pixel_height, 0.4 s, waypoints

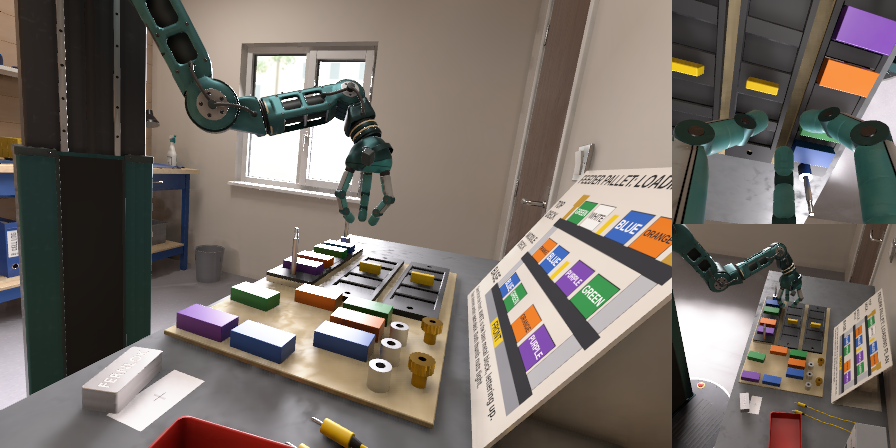R 65 104 710, 0 100 1, -80 -1 60, 33, tips 0 -25 152, 22 13 152, -21 12 152. Base. Camera 235, 2 17 98, 99 -10 0

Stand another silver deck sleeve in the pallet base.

R378249099500494500501t500500500i500500500m500501500 B500500500
